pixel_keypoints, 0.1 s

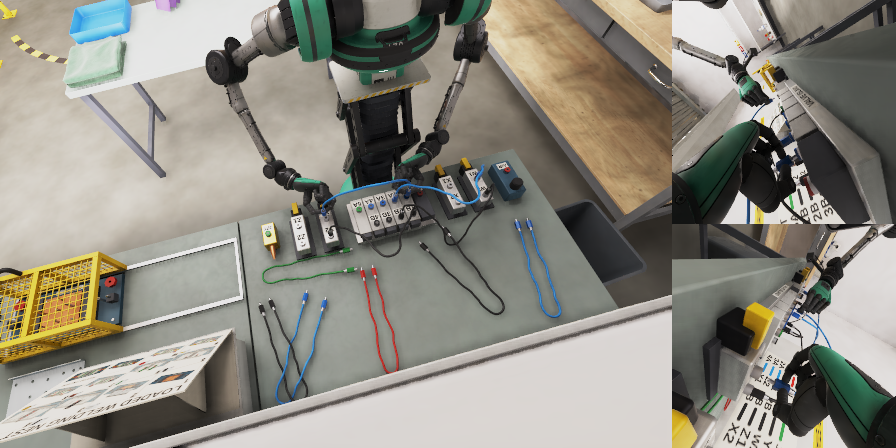R -35 -33 1021, 34 91 -25, 94 -34 7, 2, tips 18 34 107, 19 57 108, 6 45 63, -11 43 56, -22 42 51. L 233 -97 1043, -2 95 -31, 100 -1 -8, 3, tips 18 -34 107, 19 -57 108, 7 -46 62, -10 -43 56, -22 -42 51. Base. Camera 992, -9 -45 -89

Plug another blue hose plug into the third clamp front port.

R476434500486484500490482500t500508496i500492496m500500500r500500500l501500501 L569406505572455505568455504t501492496i501508495m500500500r500501500l500500500 B500500500
